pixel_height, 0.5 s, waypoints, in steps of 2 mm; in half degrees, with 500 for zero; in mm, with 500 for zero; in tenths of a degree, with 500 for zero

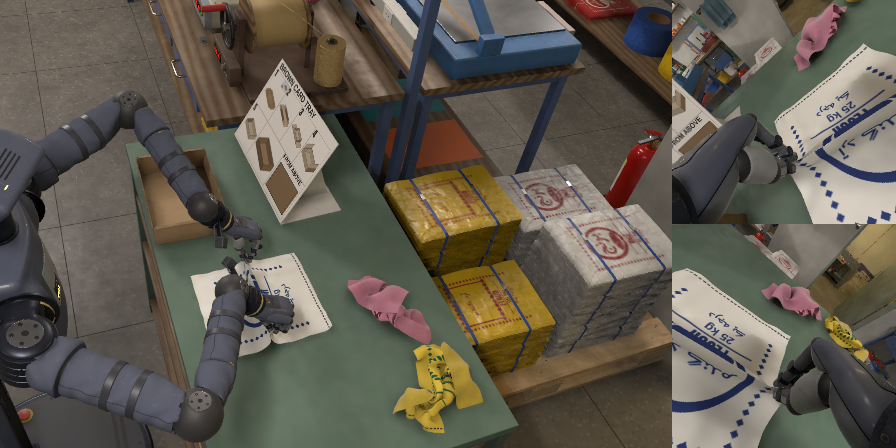R 4 1367 971, 3 100 1, 94 -3 35, 0, tips 14 37 125, 20 48 125, 5 46 125, -10 43 56, -22 42 51. L -82 1368 1188, 2 100 1, -93 2 -35, 0, tips 15 -39 126, 25 -49 125, 9 -53 127, -10 -43 56, -22 -42 50. Base. Camera 2270, 8 72 69, 99 -11 0

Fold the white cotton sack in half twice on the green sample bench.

R252313486498500506500t504525490i500487494m499490494r500500500l501500501 L225240487498500506500t503470488i495512495m496514492r500500500l501501501
